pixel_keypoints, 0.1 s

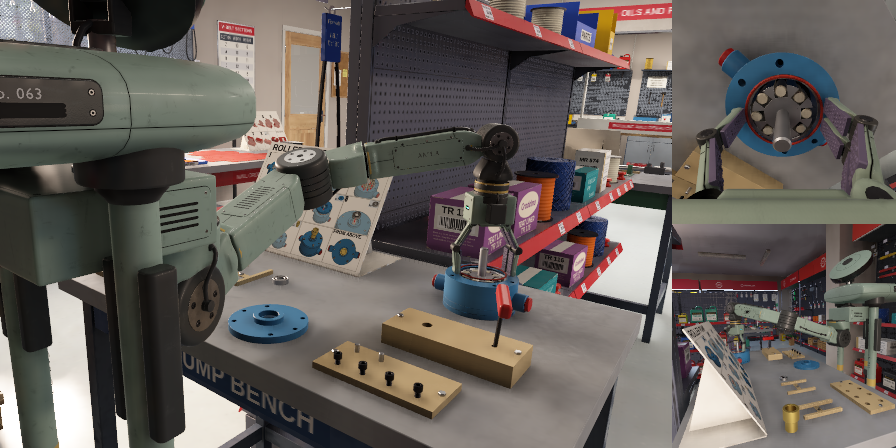R 289 86 1032, -3 97 24, 100 1 9, 92. Base. Camera 399, 3 -97 -24

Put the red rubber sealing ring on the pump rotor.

R651476500618564501670565500
